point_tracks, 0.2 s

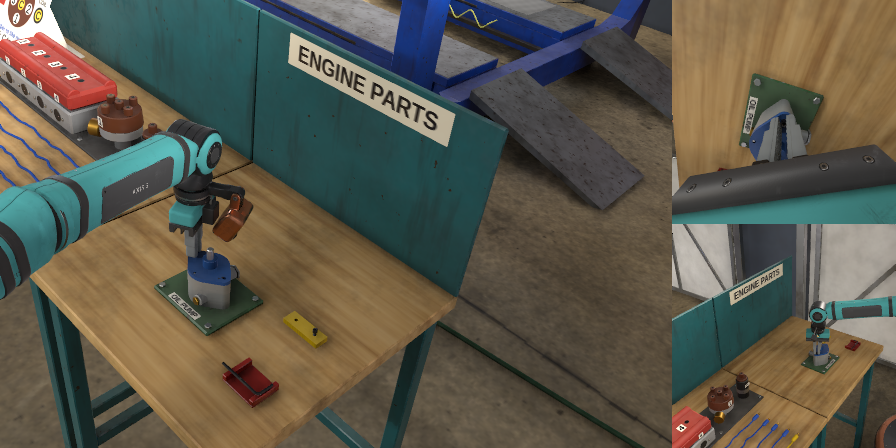R -273 46 1286, -11 79 60, 23 -57 79, 9. Camera 930, 11 -79 -60
0: (192.0, 195.7, 1.214)
1: (189.9, 251.3, 1.274)
2: (195.9, 242.3, 1.297)

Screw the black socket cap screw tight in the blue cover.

0: (192.7, 195.5, 1.215)
1: (188.6, 248.5, 1.281)
2: (197.8, 245.1, 1.292)
